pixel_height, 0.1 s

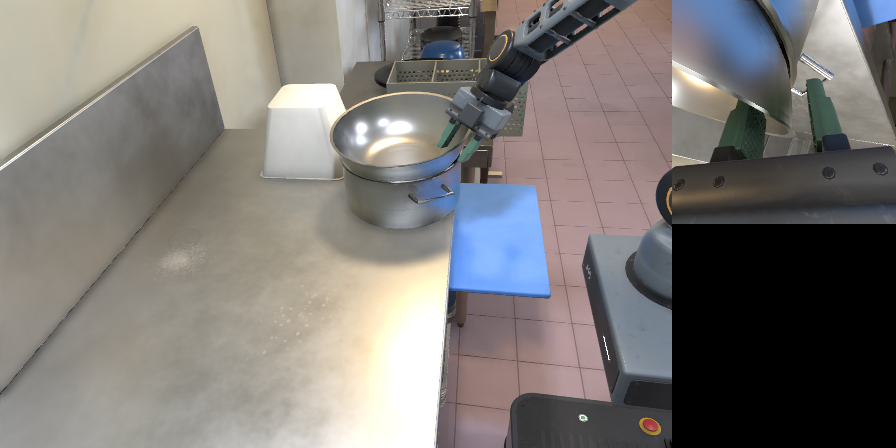R 174 487 867, -52 85 -7, 70 38 -61, 37. Camera 645, -6 59 80, 99 11 0

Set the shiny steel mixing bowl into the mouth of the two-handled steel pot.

R454147159500500500500
